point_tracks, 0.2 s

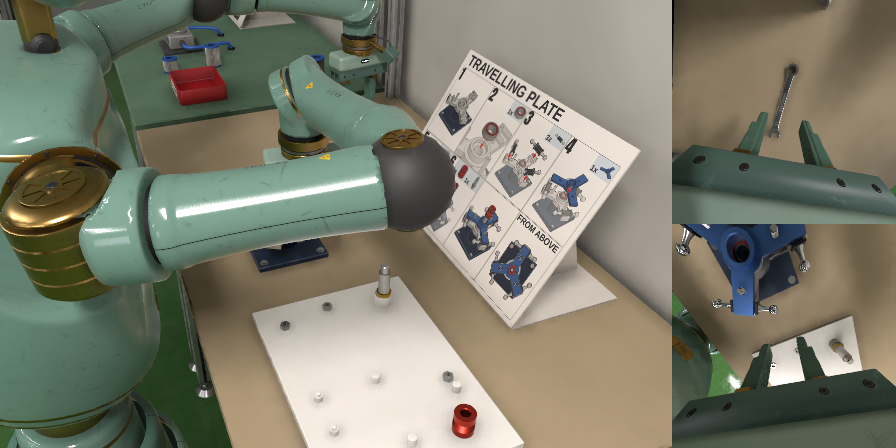R -43 1 954, 0 83 56, 98 -11 16, 35. L 44 -241 1339, 0 83 55, -86 28 -43, 44. Base. Camera 640, 0 -83 -56
0: (303.3, 151.4, 0.887)
1: (287.0, 226.0, 0.949)
2: (324.1, 221.8, 0.958)
10: (357.6, 49.7, 1.273)
11: (343.3, 109.9, 1.326)
12: (369.3, 103.5, 1.353)
base: (0.000, 0.000, 0.000)

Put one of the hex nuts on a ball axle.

0: (313.7, 173.4, 0.875)
1: (298.2, 248.4, 0.935)
2: (332.2, 242.5, 0.948)
10: (357.6, 49.8, 1.273)
11: (343.3, 109.9, 1.326)
12: (369.3, 103.5, 1.353)
